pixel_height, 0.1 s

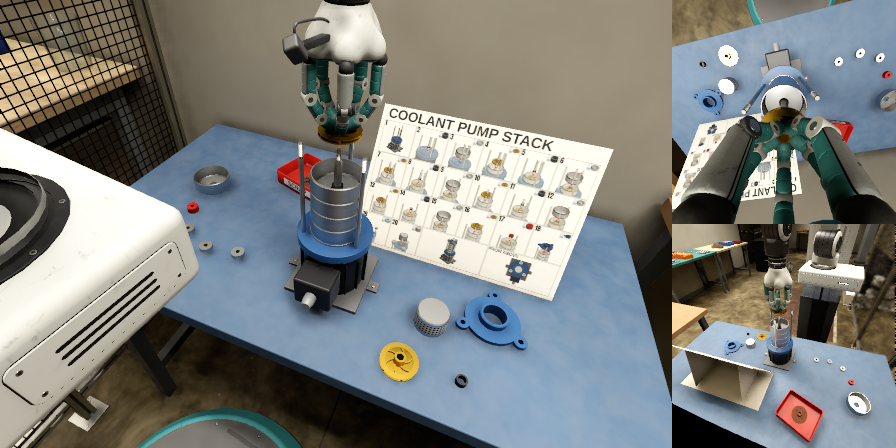R 15 240 479, 0 100 0, -4 0 100, 12, tips 0 -13 146, 14 -5 146, 9 12 146, -8 11 146, -13 -4 146. Base. Camera 584, 2 68 73, 100 -3 0

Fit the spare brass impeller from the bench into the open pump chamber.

R340129329500501500488t500515491i482508488m488481486r514484487l518506489 B500500500
